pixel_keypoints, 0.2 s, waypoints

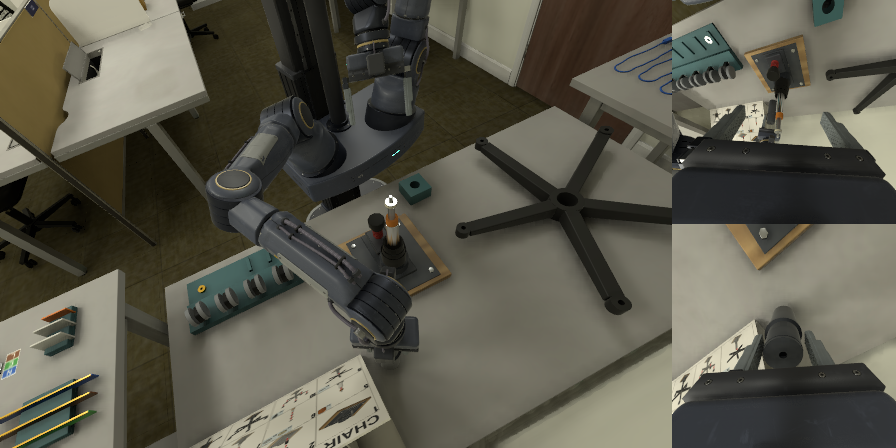R 100 240 598, 18 57 80, 98 -2 -21, 59. L 95 -236 660, 17 91 38, 98 -13 -12, 110. Base. Camera 1426, -18 -57 -80

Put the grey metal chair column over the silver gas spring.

R546655500529679501572683499 L536243500571328501514343500 B500500500
